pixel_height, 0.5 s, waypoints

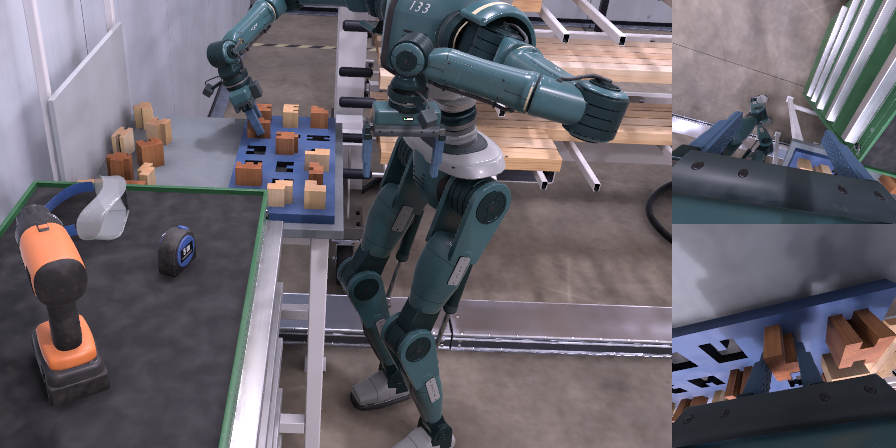R -160 778 1747, 42 91 0, -1 0 100, 32. L 140 592 1170, 0 100 0, -100 0 -8, 110. Base. Camera 825, 2 52 85, 100 -4 0

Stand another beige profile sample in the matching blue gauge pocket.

R259127045500501500512 L399168233
